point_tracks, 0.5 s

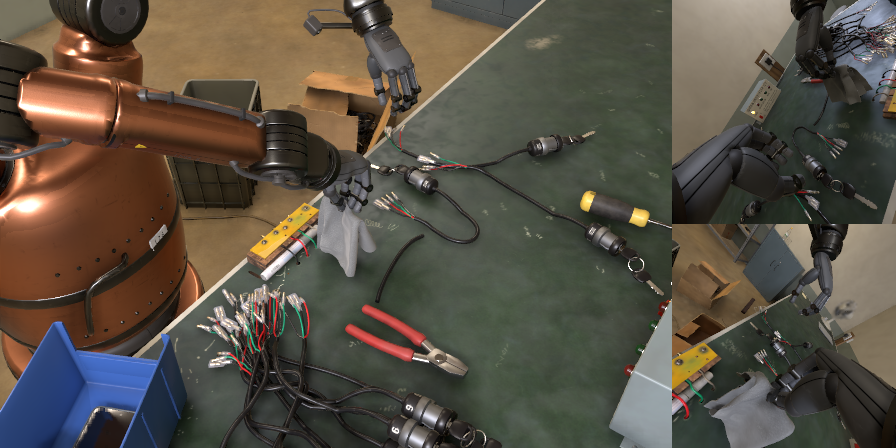R 14 -34 976, 11 67 74, 65 -61 45, 0, tips 13 30 105, 17 42 105, 4 41 105, -11 38 103. L 85 -192 1081, 9 77 63, -53 -50 68, 24, tips 12 -21 104, 17 -58 105, 3 -57 105, -11 -58 103. Camera 755, -5 -72 -69
0: (335.4, 135.8, 0.888)
1: (340.0, 203.5, 0.972)
2: (349.0, 195.2, 0.981)
3: (0.013, 0.030, 0.105)
4: (0.017, 0.042, 0.105)
5: (0.004, 0.041, 0.105)
6: (-0.011, 0.038, 0.103)
10: (384.8, 31.4, 1.005)
11: (380.3, 97.5, 1.097)
12: (396.5, 108.0, 1.066)
13: (0.012, -0.021, 0.104)
14: (0.017, -0.058, 0.105)
15: (0.003, -0.057, 0.105)
16: (-0.011, -0.058, 0.103)

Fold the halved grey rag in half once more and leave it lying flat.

0: (343.9, 125.2, 0.878)
1: (363.1, 176.2, 0.979)
2: (370.6, 165.3, 0.984)
3: (0.014, 0.049, 0.097)
4: (0.017, 0.031, 0.101)
5: (0.004, 0.037, 0.103)
10: (384.8, 31.5, 1.005)
11: (380.3, 97.6, 1.097)
12: (396.6, 108.2, 1.066)
14: (0.018, -0.058, 0.105)
15: (0.003, -0.058, 0.105)
